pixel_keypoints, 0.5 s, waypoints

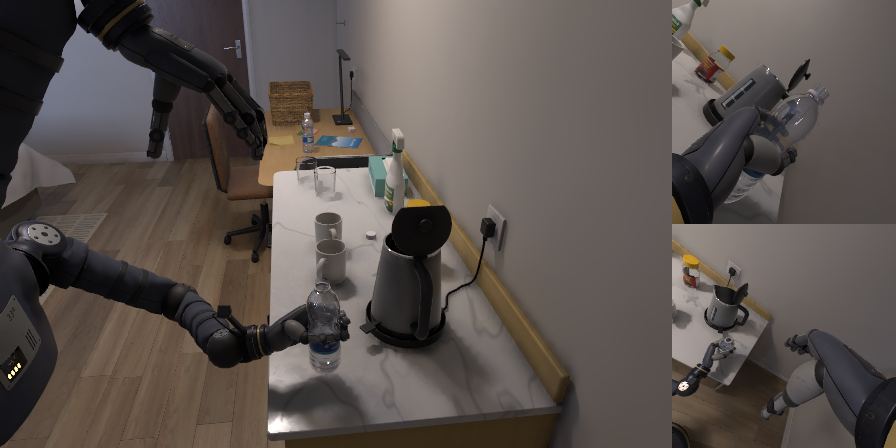R -152 -91 530, 0 88 48, 99 -5 10, 96, tips 15 -12 123, 21 106 124, 4 106 125, -13 107 122, -28 104 102. L 2 199 823, 84 19 -50, -50 62 -61, 14, tips 21 -36 123, 20 -73 124, 0 -56 128, -13 -58 120, -28 -66 109. Camera 697, 0 -88 -48

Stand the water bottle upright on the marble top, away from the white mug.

R354219501 L450642507498678513504665503t498473489i500503500m505518492r501500500l500501500
